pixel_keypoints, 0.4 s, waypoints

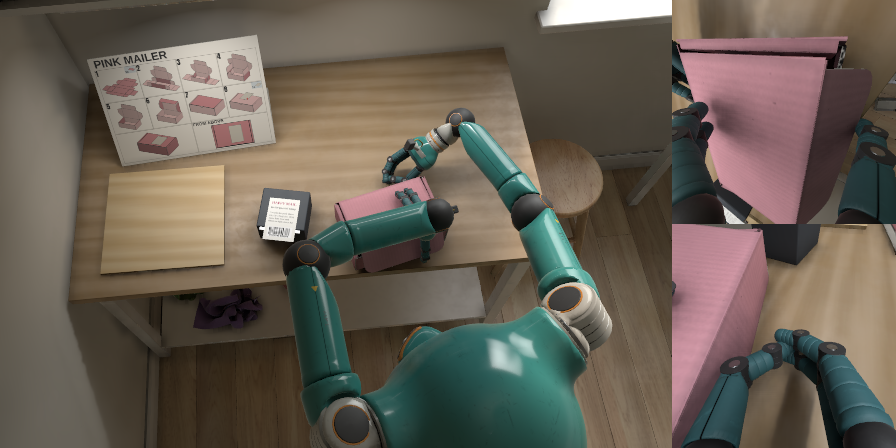R 137 -115 1670, -72 57 38, -43 -81 41, 0, tips 0 3 141, 12 -2 143, -12 -1 143. L 189 5 1571, -9 10 99, 30 95 -7, 126, tips 0 85 139, 12 -86 139, -12 -86 139. Base. Camera 2286, -3 -44 -90

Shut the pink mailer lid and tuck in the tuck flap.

R587390500553437500549428500t500521485i500482489m500482489 L584466483585528477565444490t500491505i500508504m500507504 B500500500
